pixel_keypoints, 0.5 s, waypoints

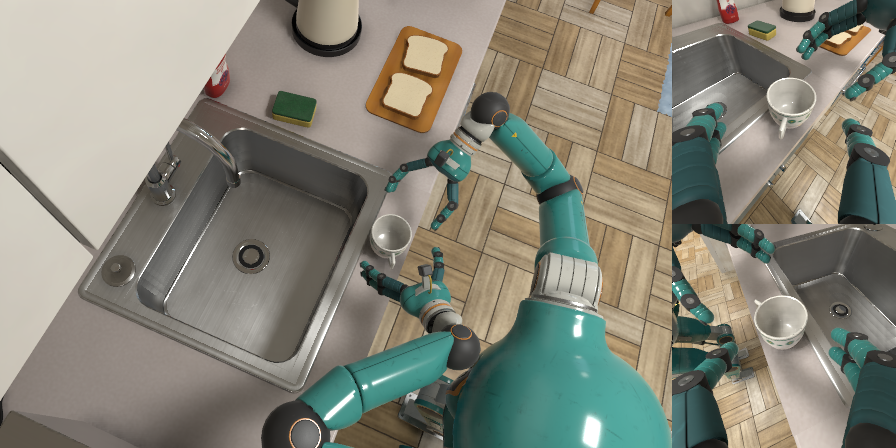R 162 -41 1120, -57 75 33, -72 -65 22, 103, tips 0 -61 145, 12 59 147, -12 59 147. L 129 75 1063, -29 -53 80, 95 -23 19, 126, tips 0 75 145, 12 -74 147, -12 -74 147. Camera 1102, 8 -39 -92

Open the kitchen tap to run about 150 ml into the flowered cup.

R585384487558473481529425483t500515500i500484500m500484500 L581588552585523545528545550t500486500i500516500m500516500
